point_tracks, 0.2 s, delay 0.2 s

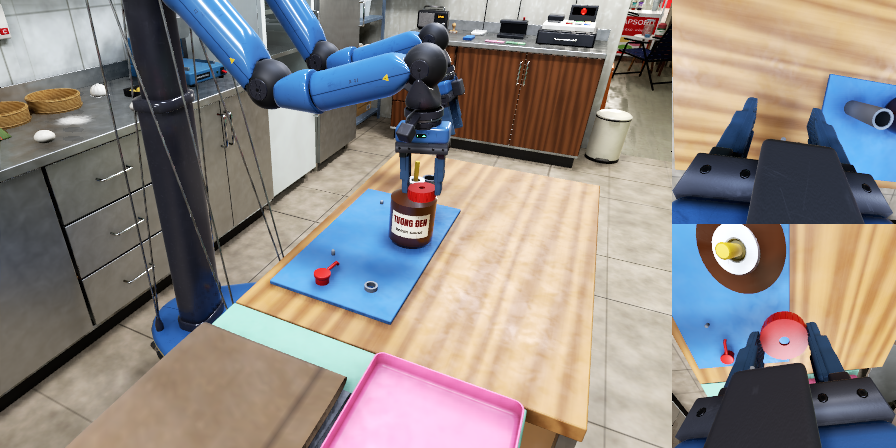R 166 -73 913, 6 89 46, 95 9 -31, 51. L 304 -252 1231, 29 90 33, -48 43 -76, 60. Base. Camera 578, 1 -87 -50
0: (422.6, 124.1, 0.858)
1: (402.7, 183.8, 0.924)
2: (439.8, 186.4, 0.902)
10: (441.6, 80.3, 1.192)
11: (447.2, 130.5, 1.200)
12: (456.2, 122.0, 1.262)
base: (0.000, 0.000, 0.000)

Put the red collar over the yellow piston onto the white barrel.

0: (421.1, 89.2, 0.877)
1: (406.9, 152.3, 0.934)
2: (438.4, 149.2, 0.930)
10: (441.5, 80.2, 1.192)
11: (447.1, 130.5, 1.200)
12: (456.1, 121.9, 1.262)
